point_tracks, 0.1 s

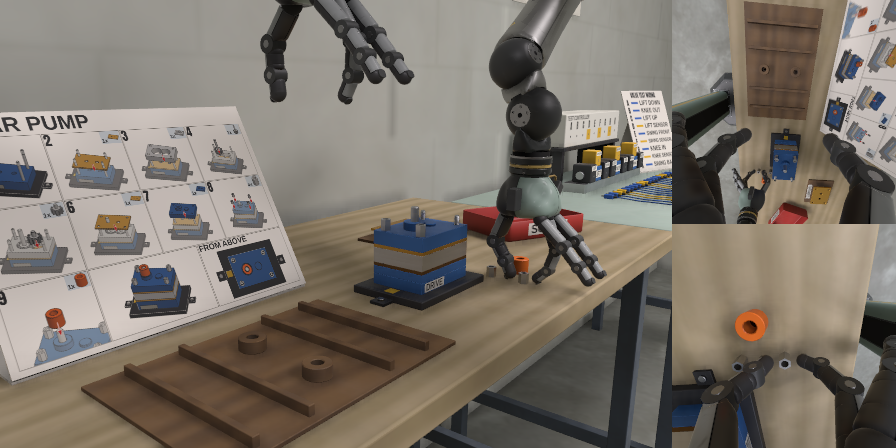R 285 70 920, 0 98 21, 75 14 -65, 26, tips 0 -21 146, 23 103 128, 0 22 146, -23 103 128. L -24 -147 649, 0 98 21, -75 -14 65, 82, tips 0 55 145, 23 -103 129, 0 -45 147, -23 -103 129. Base. Camera 287, -1 -98 -21
0: (527.5, 191.3, 0.895)
1: (508.4, 266.6, 0.935)
2: (537.0, 272.1, 0.905)
3: (0.000, -0.021, 0.146)
4: (0.023, 0.103, 0.128)
5: (0.000, 0.022, 0.146)
6: (-0.023, 0.103, 0.128)
10: (310.8, -33.6, 0.623)
11: (279.4, 86.2, 0.682)
12: (348.7, 85.4, 0.616)
13: (0.000, 0.055, 0.145)
14: (0.023, -0.103, 0.129)
15: (0.000, -0.045, 0.147)
16: (-0.023, -0.103, 0.129)
base: (0.000, 0.000, 0.000)

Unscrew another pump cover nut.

0: (527.5, 191.2, 0.895)
1: (508.1, 266.4, 0.935)
2: (537.3, 272.1, 0.905)
3: (0.000, -0.023, 0.145)
4: (0.023, 0.103, 0.129)
5: (0.000, 0.022, 0.147)
6: (-0.023, 0.102, 0.129)
10: (310.8, -33.6, 0.623)
11: (284.9, 86.1, 0.676)
12: (342.1, 85.5, 0.622)
13: (0.000, 0.046, 0.145)
15: (0.000, -0.034, 0.147)
16: (-0.023, -0.102, 0.129)
